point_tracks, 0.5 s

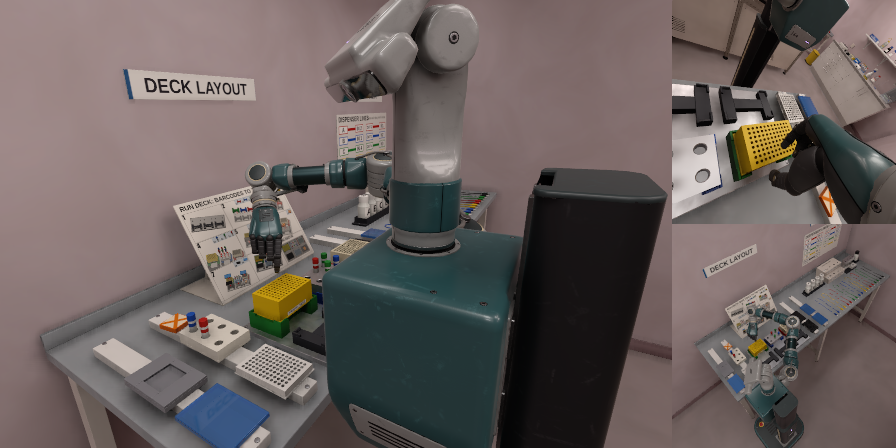R -149 97 865, 3 96 29, 21 28 -94, 22, tips 15 21 125, 16 73 126, 6 43 74, -10 42 64, -22 41 58. Base. Camera 489, -4 -95 -30
0: (270.9, 215.3, 0.830)
1: (274.5, 258.7, 0.884)
2: (275.4, 265.3, 0.845)
3: (0.015, 0.021, 0.125)
4: (0.016, 0.073, 0.126)
5: (0.006, 0.043, 0.074)
6: (-0.010, 0.042, 0.064)
7: (-0.022, 0.041, 0.058)
base: (0.000, 0.000, 0.000)

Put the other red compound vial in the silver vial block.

0: (215.9, 232.7, 0.721)
1: (224.3, 280.6, 0.777)
2: (222.4, 289.6, 0.737)
3: (0.015, 0.020, 0.125)
5: (0.006, 0.044, 0.075)
6: (-0.010, 0.040, 0.066)
7: (-0.022, 0.040, 0.059)
